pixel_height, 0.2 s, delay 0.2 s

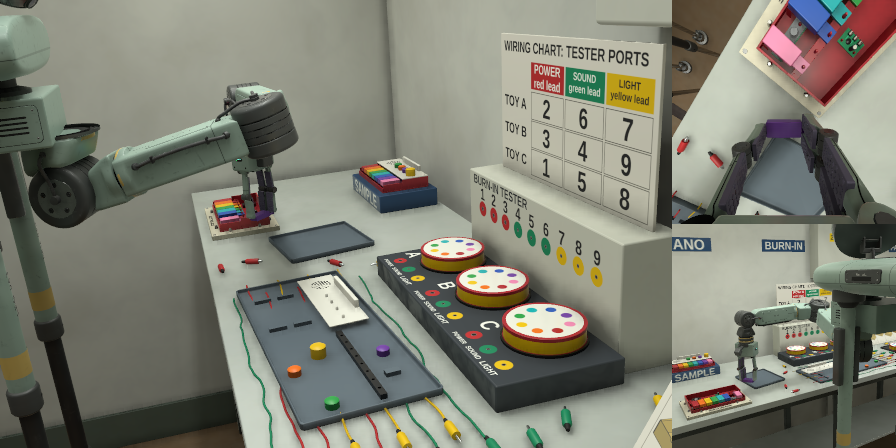R -215 447 1526, 1 100 -1, 60 0 80, 44. Base. Camera 522, -3 31 95, 100 9 0

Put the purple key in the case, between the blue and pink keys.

R229200075501570500494
